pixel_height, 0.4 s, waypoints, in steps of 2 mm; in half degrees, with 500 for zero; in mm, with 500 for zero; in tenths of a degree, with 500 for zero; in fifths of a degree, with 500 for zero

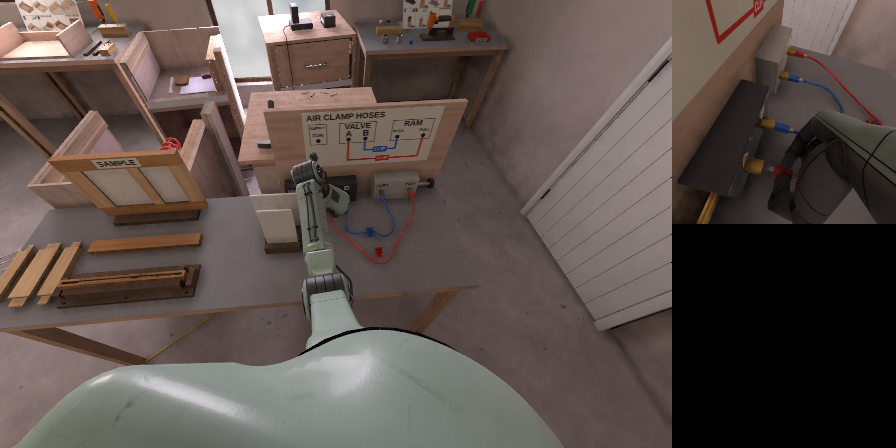R -25 758 645, -28 90 34, 94 32 -7, 3, tips 24 40 129, 24 68 131, 8 55 75, -14 52 67. Base. Head 28 53. Camera 1601, 0 80 60, 100 0 0

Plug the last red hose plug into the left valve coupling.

R328206421500500500497t501510496i502488492m500500500r500501500 B500500501
